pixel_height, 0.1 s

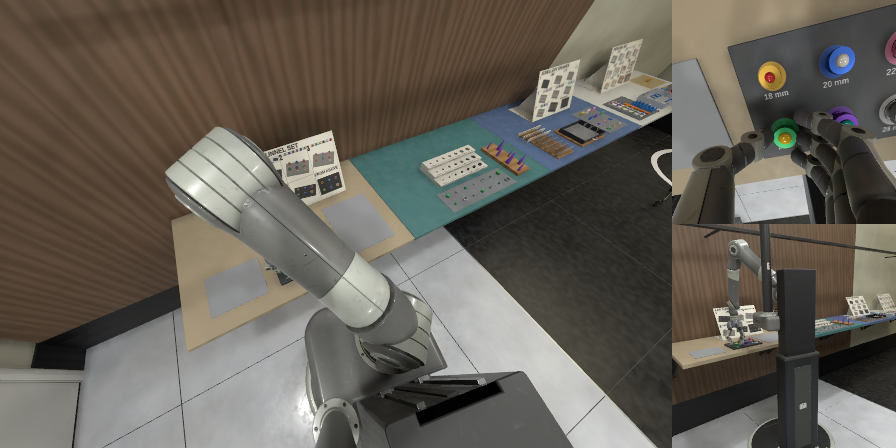R -197 827 368, 0 100 -1, 98 0 21, 27, tips 0 -25 175, 30 21 177, 0 25 179, -30 21 177. Base. Camera 871, 0 82 57, 100 0 0

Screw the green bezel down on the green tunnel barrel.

R285267044500556499485t500507498i500498500m500491498r500498500 B500500500
